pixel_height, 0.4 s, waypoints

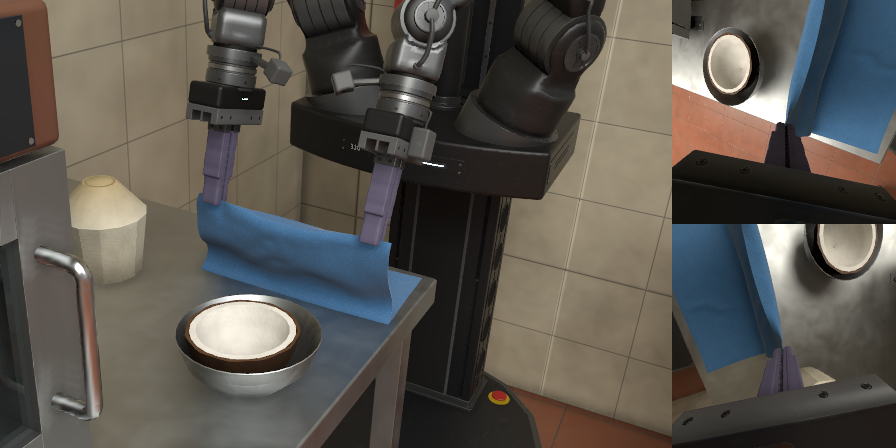R -136 409 961, -11 97 -23, -43 -25 -87, 2. L 68 409 863, -17 92 -36, 41 40 82, 2. Camera 532, 2 42 91, 100 -6 0

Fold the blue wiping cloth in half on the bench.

R202225089490500505498 L360271083487500507498
